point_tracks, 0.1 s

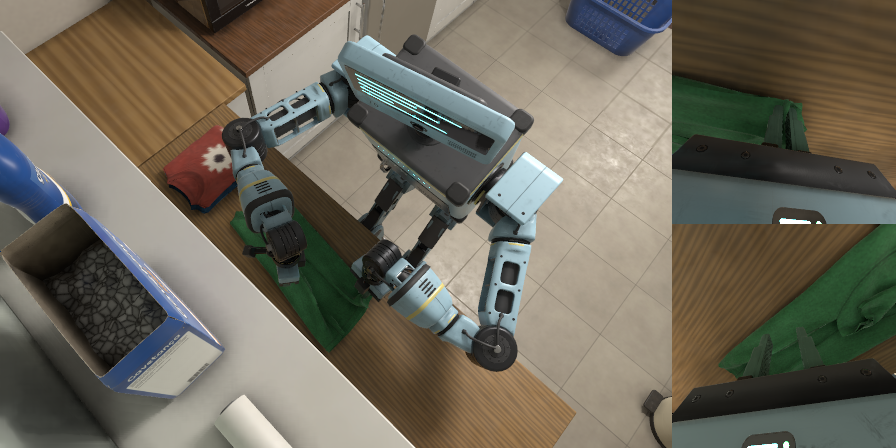R -130 130 1169, -11 46 88, -19 -88 43, 35. L 78 185 1242, -14 50 86, 65 70 -30, 7. Base. Camera 2134, 2 -39 -92
0: (285.0, 255.3, 1.064)
1: (286.0, 283.8, 1.158)
2: (282.9, 263.9, 1.181)
10: (373.0, 273.1, 1.139)
11: (366.9, 294.5, 1.238)
12: (360.3, 287.3, 1.246)
base: (0.000, 0.000, 0.000)

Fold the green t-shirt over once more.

0: (294.6, 272.2, 1.052)
1: (295.9, 300.2, 1.146)
2: (289.2, 279.4, 1.169)
10: (373.0, 273.4, 1.140)
11: (366.8, 294.6, 1.239)
12: (360.4, 287.5, 1.246)
